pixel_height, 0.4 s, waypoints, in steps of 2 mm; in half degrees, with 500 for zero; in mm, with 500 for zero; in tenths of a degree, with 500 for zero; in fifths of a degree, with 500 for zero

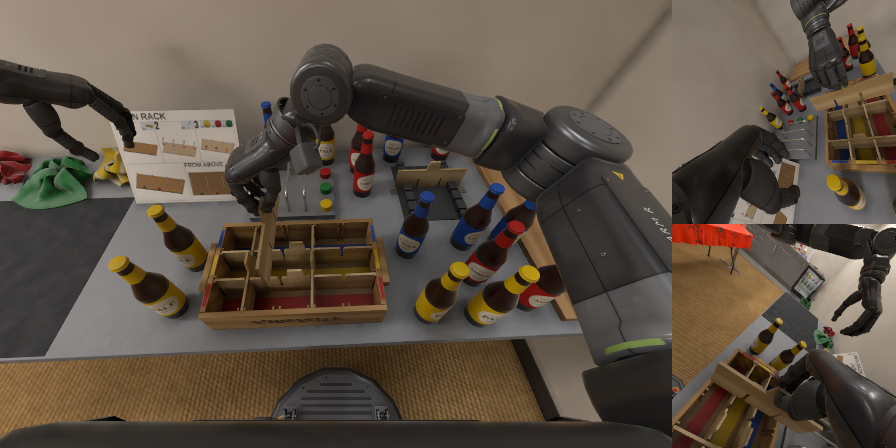R -123 335 292, -3 100 0, -100 -3 -4, 0, tips 15 40 125, 21 55 126, 4 56 126, -12 49 122, -28 51 109. L -377 269 367, 7 100 5, -82 9 -57, 40, tips 15 -19 125, 21 -74 125, 4 -74 126, -13 -75 122, -28 -76 110. Base. Head 0 52. Camera 1413, 0 79 61, 100 0 0

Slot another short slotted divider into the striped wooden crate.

R271238493503499504499t502514495i499490496m501494497r500501500l500501500 L107145572500500500501t500500500m500500500r500500500l500501500 B500500500 E499500
